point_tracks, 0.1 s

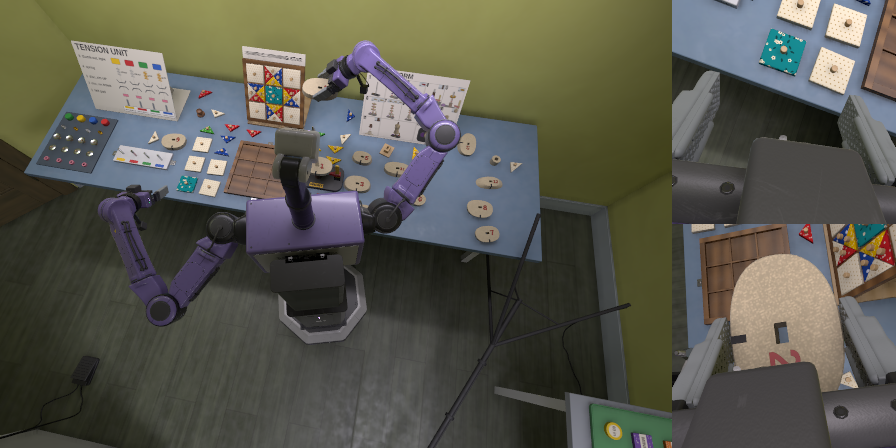R -55 -473 1159, -70 16 70, 16 -92 37, 82. L -670 -122 1214, 0 -40 92, 100 -1 0, 94. Base. Camera 1331, -1 -36 -93
0: (344.1, 69.6, 1.076)
1: (316.6, 97.6, 1.141)
2: (321.8, 75.0, 1.178)
10: (131.5, 200.5, 1.104)
11: (165.6, 189.1, 1.214)
12: (134.2, 189.4, 1.214)
base: (0.000, 0.000, 0.000)

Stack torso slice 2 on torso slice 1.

0: (344.3, 70.2, 1.071)
1: (316.9, 97.0, 1.138)
2: (321.7, 76.5, 1.172)
10: (131.1, 201.7, 1.102)
11: (165.3, 190.0, 1.211)
12: (133.8, 190.3, 1.212)
base: (-0.048, 0.000, -0.003)
